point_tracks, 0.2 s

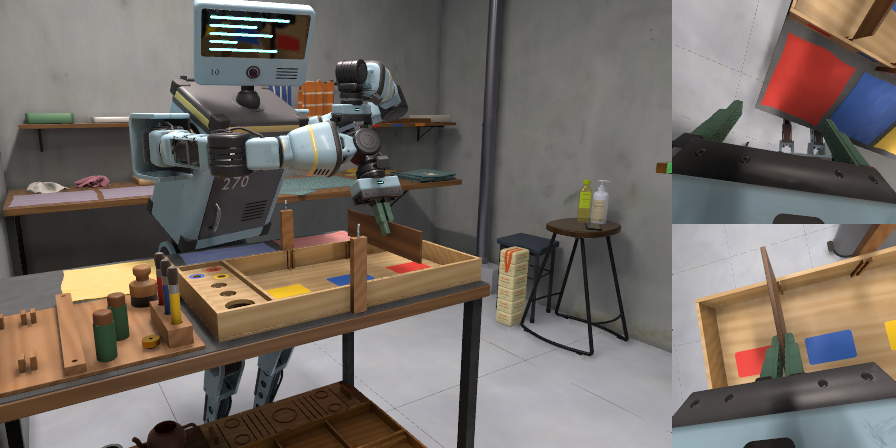R 118 13 1147, 26 94 -23, -86 12 -49, 5. L 45 -221 1457, 1 98 21, -76 15 -63, 110. Base. Camera 377, -1 -98 -21
0: (372.4, 180.2, 1.175)
1: (391.5, 227.9, 1.154)
2: (382.5, 229.3, 1.141)
10: (350.6, 103.7, 1.431)
11: (333.5, 147.5, 1.415)
12: (366.8, 145.3, 1.498)
base: (0.000, 0.000, 0.000)

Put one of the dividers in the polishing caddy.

0: (372.8, 182.5, 1.178)
1: (391.0, 230.2, 1.154)
2: (383.9, 231.3, 1.144)
10: (350.6, 103.6, 1.431)
11: (333.4, 147.5, 1.415)
12: (366.8, 145.3, 1.498)
